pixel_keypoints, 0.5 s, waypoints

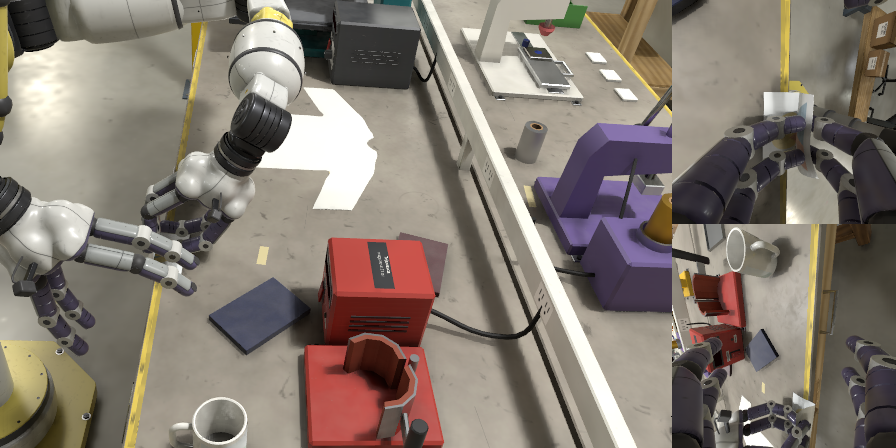R -340 131 1095, 55 60 58, -83 46 31, 202, tips 29 -117 235, 29 117 235, -29 117 235, -29 -117 235. L -335 38 1349, -59 65 47, -80 -42 -43, 0, tips 29 41 236, 29 21 220, -29 23 217, -29 40 236. Camera 1842, 12 -76 -64

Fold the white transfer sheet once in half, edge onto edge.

R240554500t500500500i500500500m500500500r500500500 L370467500335521499346529501t500496499i500506495m500503498r500496500
